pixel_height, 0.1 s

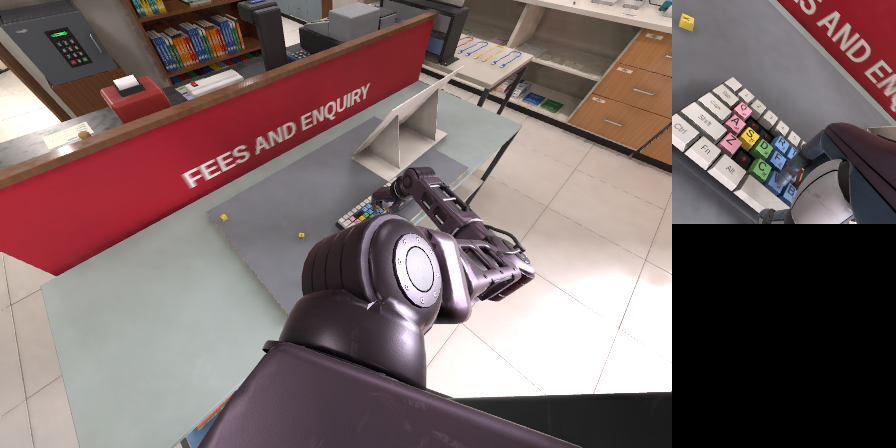R 140 612 478, 9 99 -10, -67 13 73, 14, tips 13 21 105, 13 56 105, 6 37 62, -9 34 56, -18 33 50. Base. Head -72 54. Camera 675, 0 81 58, 100 0 0

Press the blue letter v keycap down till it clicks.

R380211070499499500501t500500500i500502500m500500499r500500500l500500500 B500500500
